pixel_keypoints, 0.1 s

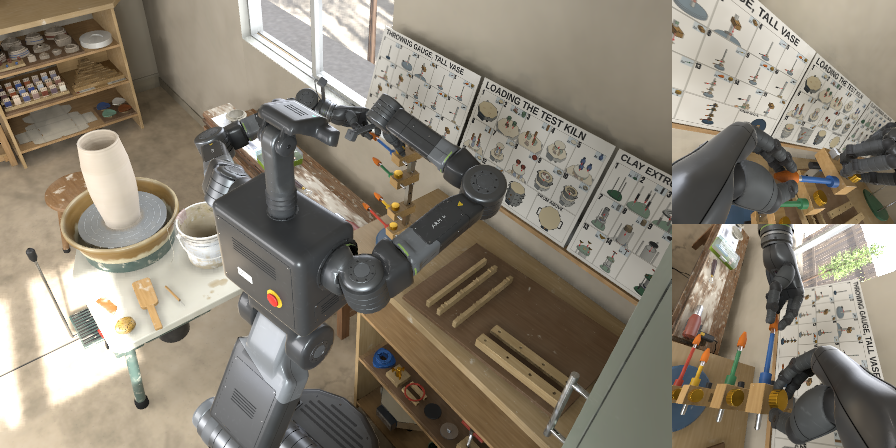R 176 -205 1603, 44 62 64, -14 -66 74, 18, tips 15 30 124, 24 65 125, 6 62 125, -10 42 57, -22 41 51. L 106 -260 1707, 52 76 -39, -84 37 -41, 8, tips 15 -35 125, 24 -57 126, 6 -59 125, -10 -43 56, -22 -41 51. Base. Camera 1315, 0 -74 -67

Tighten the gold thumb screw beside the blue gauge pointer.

R545336503564389503563383496t501508498i499495499m500496499r500501499l500500500 L513323500532367501538364499t502487496i498508497m500504498r500500500l500500501 B500500500
